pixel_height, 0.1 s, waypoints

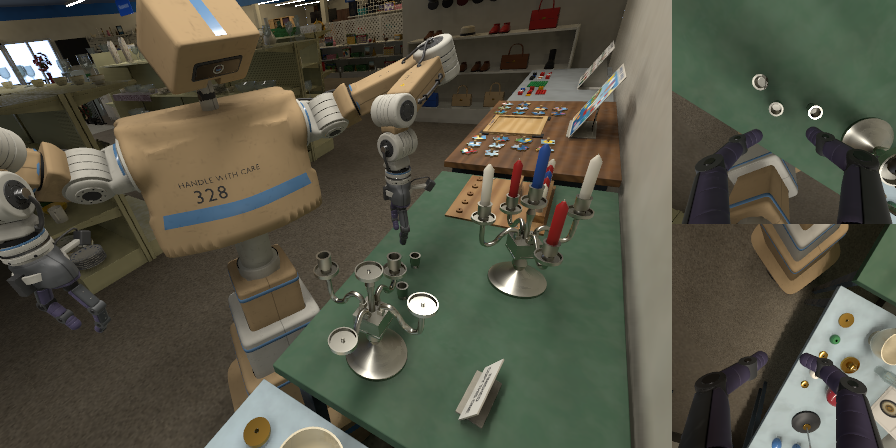R -469 376 373, 1 100 0, 98 -1 -20, 36, tips 0 -27 146, 0 26 146. L 107 480 703, 0 100 0, 9 0 -100, 50, tips 0 34 146, 0 -33 146. Base. Camera 637, -6 53 85, 99 12 0

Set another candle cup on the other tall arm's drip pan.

R085323261t500499500i500501500 L406233128500473500499t500500500i500501500 B500500500
